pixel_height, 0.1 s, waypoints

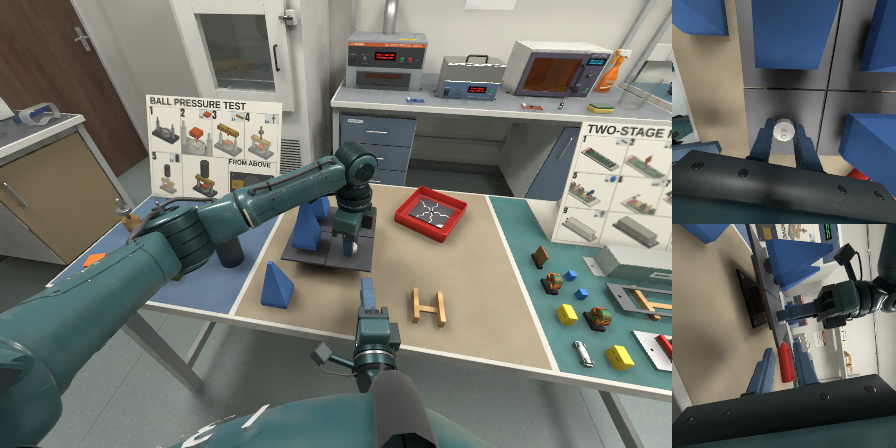R 59 444 301, 0 5 100, 1 -100 5, 26. L 34 443 417, 0 100 0, 37 0 93, 27. Base. Camera 515, 0 67 74, 100 0 0

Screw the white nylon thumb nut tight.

R365289070500500501500 L350245072500538500498 B501500500
